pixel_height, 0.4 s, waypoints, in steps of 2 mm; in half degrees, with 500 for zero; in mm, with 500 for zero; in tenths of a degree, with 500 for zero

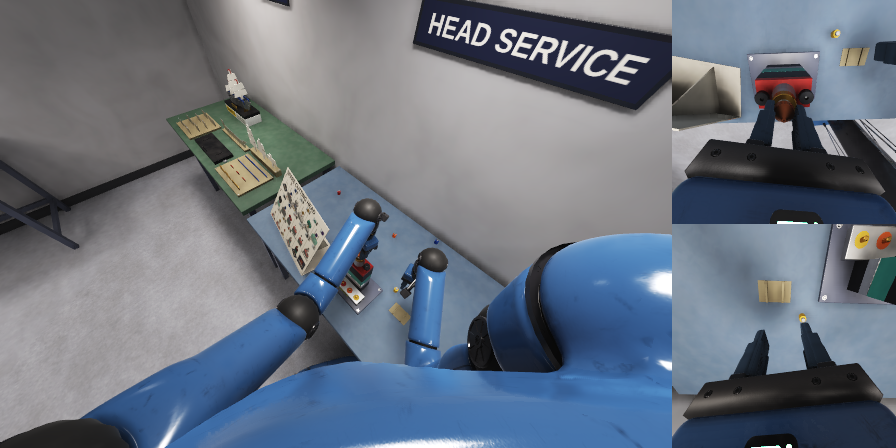R 270 791 291, 0 100 0, -80 0 59, 46. L 88 697 393, 0 100 0, 48 0 -88, 27. Base. Camera 1745, 0 80 60, 100 0 0

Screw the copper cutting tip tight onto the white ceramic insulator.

R410289477 L360251524500573500498 B500500500
